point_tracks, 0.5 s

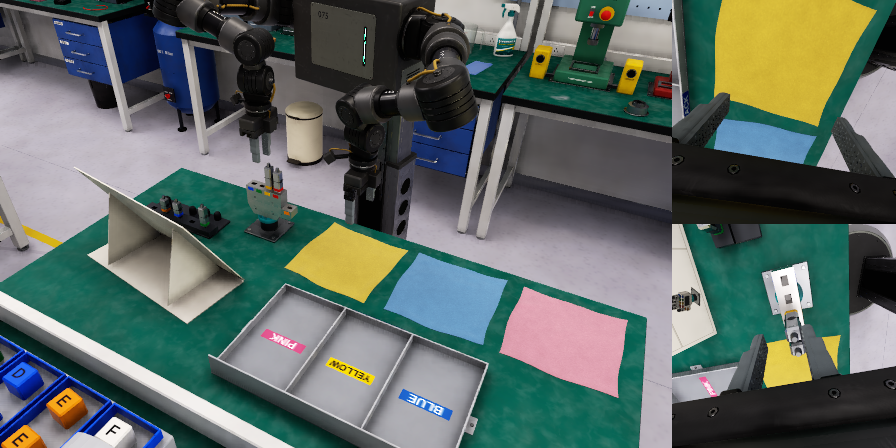R -201 -188 1384, -2 81 59, 46 -51 72, 38. L 62 -43 1317, -2 81 59, 47 -52 72, 110. Base. Camera 924, 1 -81 -59
0: (257.3, 111.6, 1.314)
1: (254.2, 157.7, 1.363)
2: (266.4, 148.9, 1.405)
10: (361.6, 165.5, 1.245)
11: (370.0, 194.2, 1.363)
12: (347.9, 219.2, 1.270)
base: (0.000, 0.000, 0.000)

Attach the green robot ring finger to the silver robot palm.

0: (225.7, 128.0, 1.329)
1: (223.5, 173.3, 1.378)
2: (237.3, 163.3, 1.422)
10: (361.2, 165.5, 1.245)
11: (369.7, 194.2, 1.363)
12: (347.6, 219.2, 1.270)
